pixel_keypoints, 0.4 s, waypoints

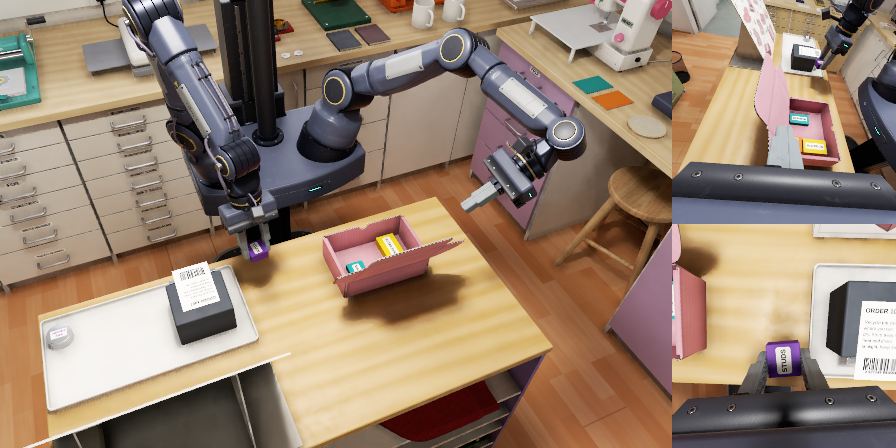R -173 53 1233, 8 81 58, -87 35 -36, 38. L 266 -37 1144, -79 57 23, -36 -74 57, 0. Base. Camera 1051, 2 -69 -73

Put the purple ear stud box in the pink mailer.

R484445536499509531478518537 L682419500628466500633477500
